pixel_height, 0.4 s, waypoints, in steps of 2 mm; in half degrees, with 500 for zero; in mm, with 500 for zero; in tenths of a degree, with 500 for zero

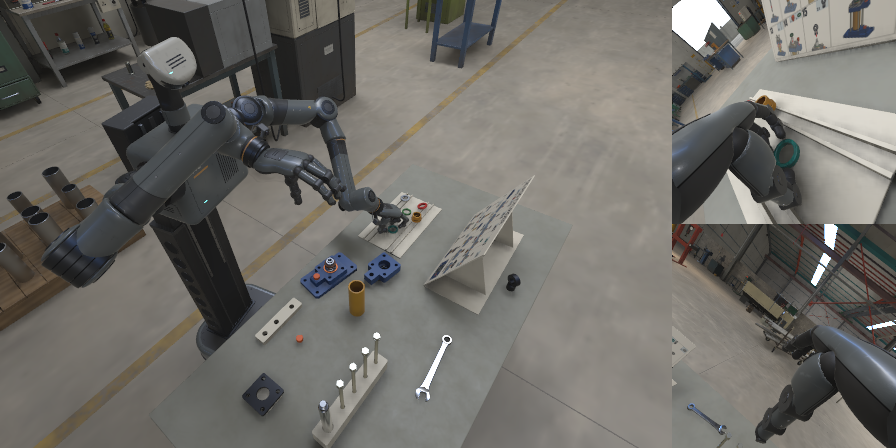R -69 507 601, 46 86 -21, 78 -50 -37, 96, tips 17 -13 122, 29 106 123, 6 107 125, -18 107 121. L 160 1051 1020, 5 100 1, -92 5 -40, 27, tips 17 -17 107, 27 -76 109, 6 -44 75, -13 -40 67. Base. Camera 1839, -4 70 71, 100 6 0

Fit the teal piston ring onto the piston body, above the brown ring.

R316194666500500501500 L391228393500500500493t500495500i500505500m500500500r500500500
